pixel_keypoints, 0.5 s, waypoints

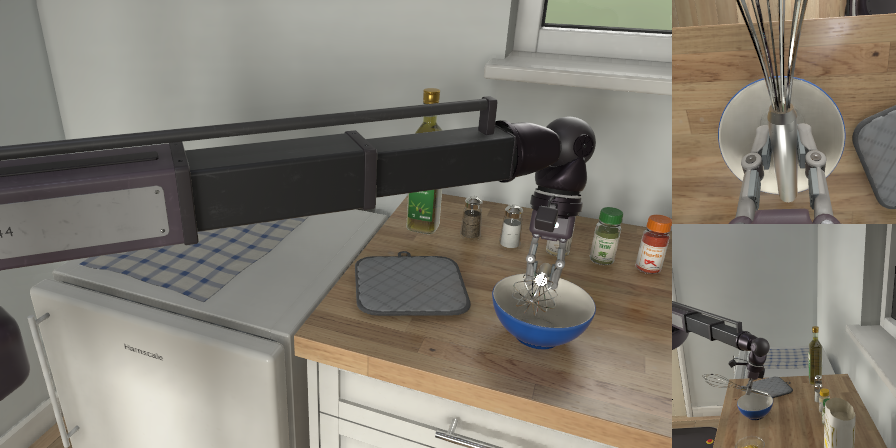R 299 79 894, -11 97 20, -92 -18 36, 19. Camera 655, -1 -89 -45

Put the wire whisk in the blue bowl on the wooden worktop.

R722462491713585496700581488
